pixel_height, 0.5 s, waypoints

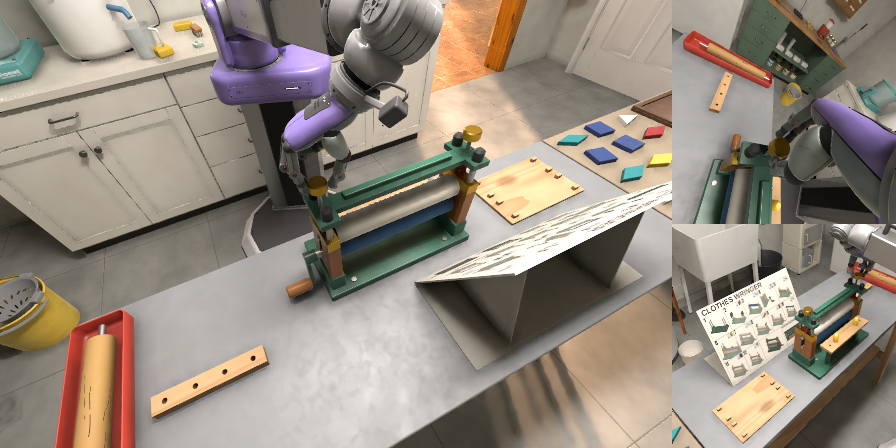R -52 308 348, 0 100 0, -100 0 -2, 29, tips 15 24 121, 24 68 123, 6 69 123, -8 29 64, -17 31 56. Base. Camera 586, -6 76 65, 100 7 0

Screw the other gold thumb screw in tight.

R316181278500500500517t500492500i500509500m500509500r499502509l499501511
